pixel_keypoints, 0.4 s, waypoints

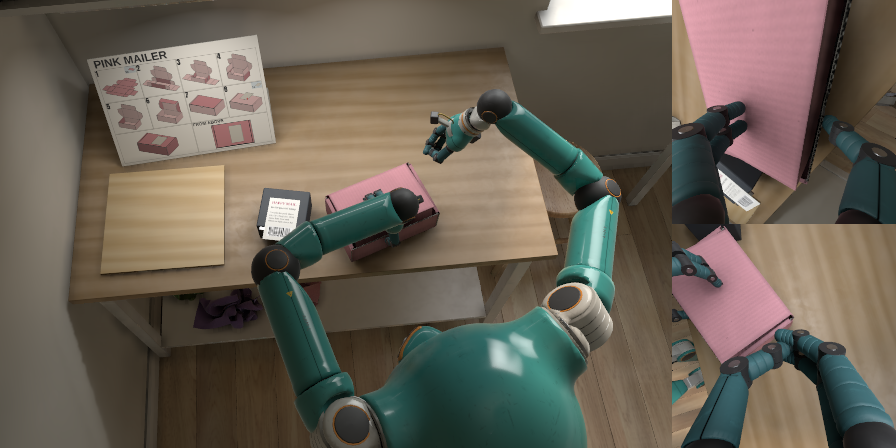R 229 -172 1542, -44 31 84, 18 -89 42, 0, tips 0 2 141, 12 -2 143, -12 -1 143. L 108 -7 1557, -12 14 98, 40 91 -8, 84, tips 0 51 145, 12 -50 146, -12 -50 146. Base. Camera 2286, -3 -44 -90

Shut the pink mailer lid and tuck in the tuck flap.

R623359501593397501594387501t500521485i500482489m500481488 L555485497553522498536467496t500498501i500501501m500501500 B500500500
